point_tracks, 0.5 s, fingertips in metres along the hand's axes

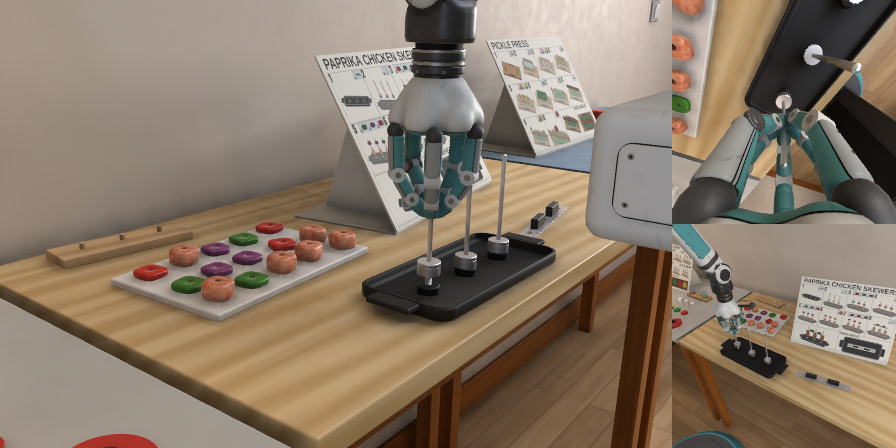R 112 -22 837, 0 96 29, 45 26 -85, 1, tips 0 -9 145, 8 -3 145, 5 7 145, -5 7 145, -8 -3 145. Base. Camera 334, 0 -96 -29
0: (435.7, 100.9, 0.802)
1: (425.9, 202.2, 0.846)
2: (436.1, 206.6, 0.828)
3 thumb: (0.000, -0.009, 0.145)
4 index: (0.008, -0.003, 0.145)
5 middle: (0.005, 0.007, 0.145)
6 ring: (-0.005, 0.007, 0.145)
7 little: (-0.008, -0.003, 0.145)
base: (0.000, 0.000, 0.000)

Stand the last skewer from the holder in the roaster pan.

0: (435.5, 109.3, 0.805)
1: (426.0, 209.9, 0.849)
2: (435.6, 214.2, 0.832)
3 thumb: (-0.001, -0.001, 0.140)
4 index: (-0.002, 0.000, 0.139)
5 middle: (0.001, -0.001, 0.140)
6 ring: (0.002, -0.002, 0.138)
7 little: (0.000, -0.001, 0.140)
